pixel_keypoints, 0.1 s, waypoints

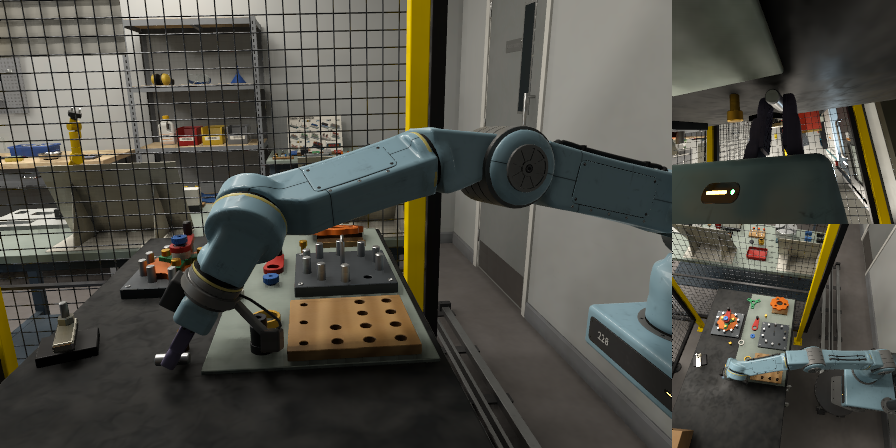R -193 156 577, -51 84 20, 6 27 -96, 13. Base. Camera 318, -3 -96 -27

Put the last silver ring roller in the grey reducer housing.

R384562495339680485335693506 B500500500
